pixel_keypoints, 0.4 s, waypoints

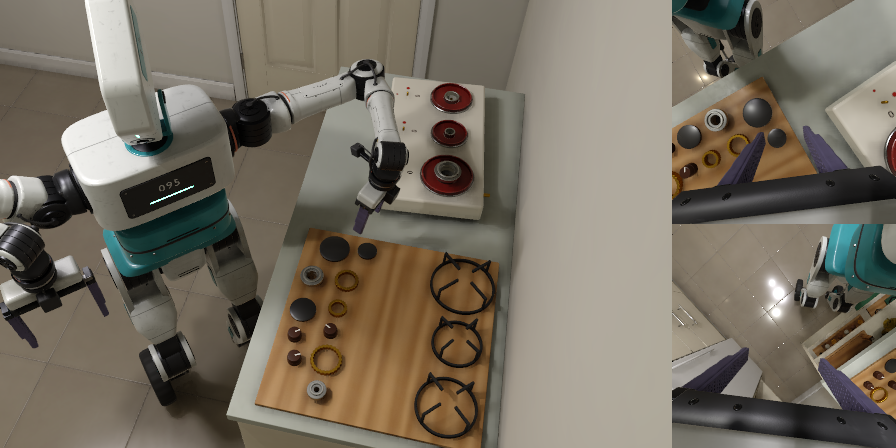R -519 194 1315, 0 60 80, 87 -40 30, 128. L 78 -16 1679, -16 51 85, 56 -66 50, 70. Base. Camera 1452, 0 -60 -80

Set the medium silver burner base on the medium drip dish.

R213599500 L492518475502534476469555487 B500500500
